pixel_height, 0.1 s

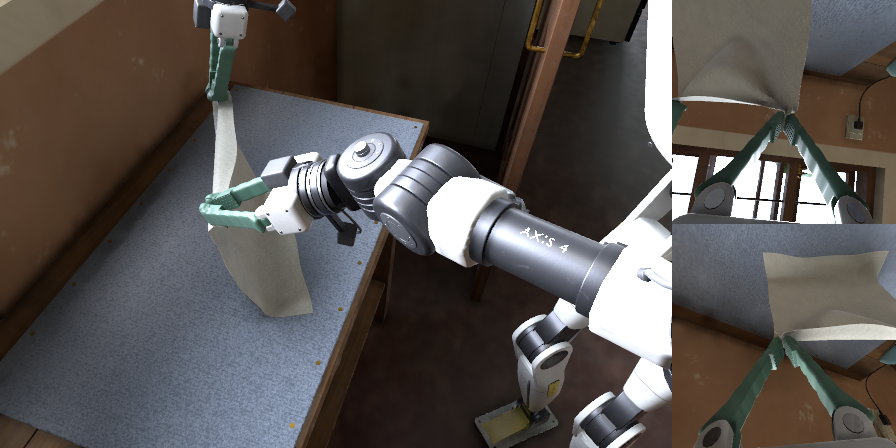R -201 527 788, -23 97 -8, 31 0 -95, 1. L -162 524 509, -84 47 27, -30 0 -95, 1. Camera 780, 0 74 68, 100 0 0

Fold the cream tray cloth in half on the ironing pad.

R206111214499500501499 L202230217500500501499
